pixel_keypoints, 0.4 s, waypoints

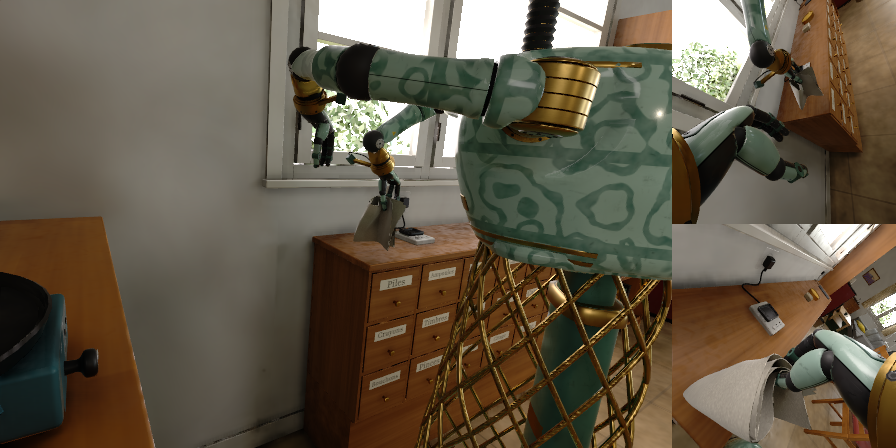R 144 -50 1077, -8 97 23, 74 -10 67, 0, tips 11 30 106, 17 42 105, 4 43 106. L -31 -132 808, -8 97 22, -29 19 -94, 46, tips 13 -9 105, 17 -69 105, 3 -69 105. Camera 1088, 7 -97 -22

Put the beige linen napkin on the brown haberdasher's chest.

R557417501547480497551481490t504525490i498484493m500492495 L490318502479406504489405497t500500499i500500500m500499500
